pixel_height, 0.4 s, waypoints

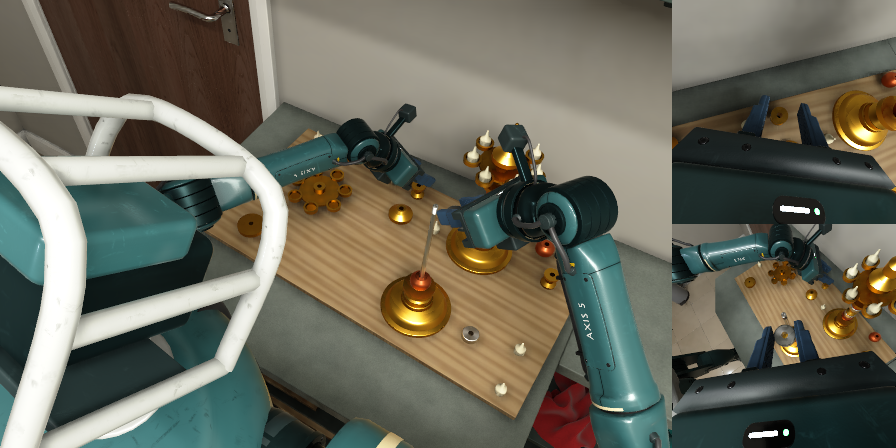R 163 613 518, -39 70 59, 84 0 55, 29. L 168 849 815, 62 71 33, 47 0 -88, 41. Base. Camera 927, 0 78 63, 100 0 0

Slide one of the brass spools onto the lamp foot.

R438194309500500500489 L420172078 B500500500
